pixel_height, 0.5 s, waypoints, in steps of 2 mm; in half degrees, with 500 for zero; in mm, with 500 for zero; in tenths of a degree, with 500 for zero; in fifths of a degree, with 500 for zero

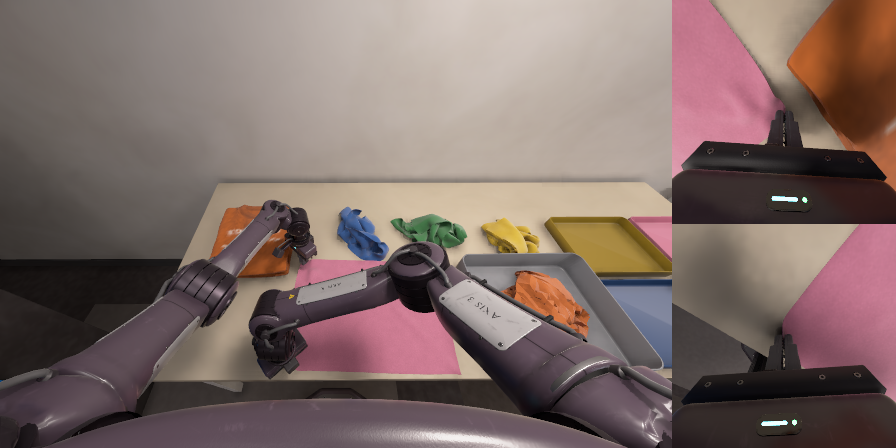R -129 744 134, -2 100 2, 76 0 65, 2. L -117 745 448, -2 100 -2, -71 1 71, 2. Base. Head 0 50. Camera 762, 0 77 64, 100 0 0

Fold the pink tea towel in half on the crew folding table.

R289357028508526511498 L305253028492473512498 B500500500
